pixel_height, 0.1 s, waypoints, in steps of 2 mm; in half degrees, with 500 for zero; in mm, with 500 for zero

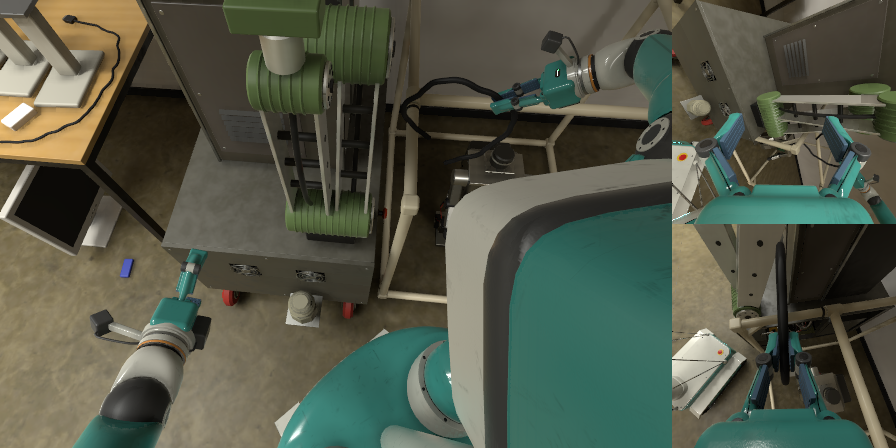R 312 583 550, -72 66 23, 26 -5 96, 10. L -244 599 199, -2 51 86, 30 -82 49, 96. Camera 1573, -2 90 44, 100 2 0

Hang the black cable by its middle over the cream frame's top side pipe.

R491085495501501501490 L195276487
